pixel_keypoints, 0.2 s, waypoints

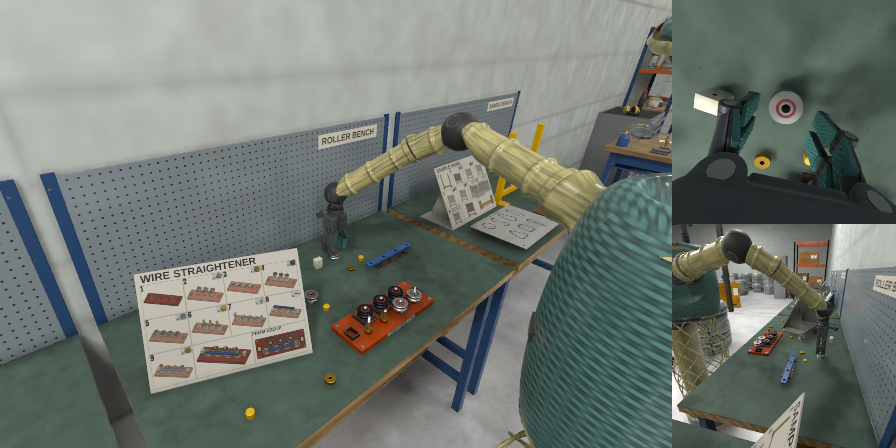R -5 90 1451, -1 88 47, 74 -30 59, 70. Base. Camera 808, 2 -89 -46

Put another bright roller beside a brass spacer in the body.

R498499506 B500500500
